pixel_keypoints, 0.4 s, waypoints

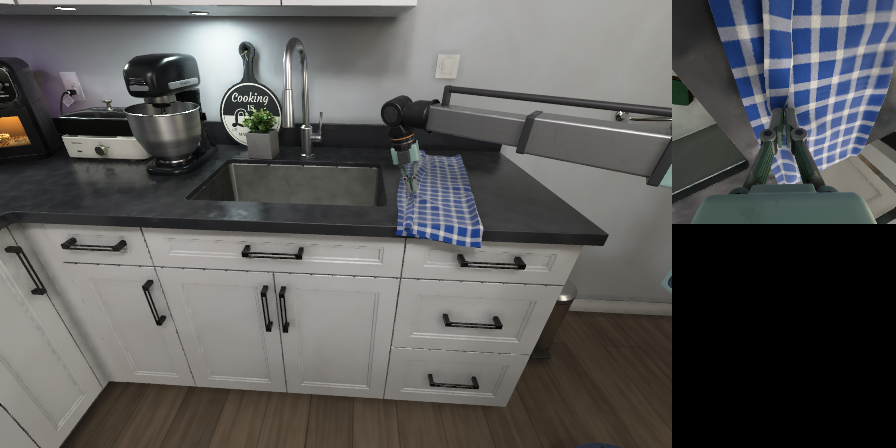R 231 -112 951, 28 87 41, 91 -10 -40, 2. Base. Camera 1314, 1 -87 -50

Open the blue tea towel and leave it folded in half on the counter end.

R558387508566444504576440499 B500500500
